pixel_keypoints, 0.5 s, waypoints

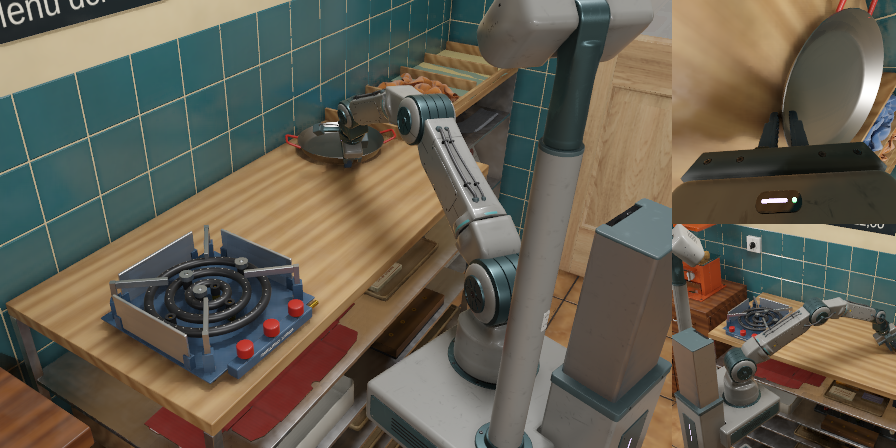R 31 -176 1855, -7 46 89, -12 -89 45, 14. Base. Camera 845, 0 -85 -53

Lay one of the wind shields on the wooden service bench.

R513358479510408478508386482 B500500500
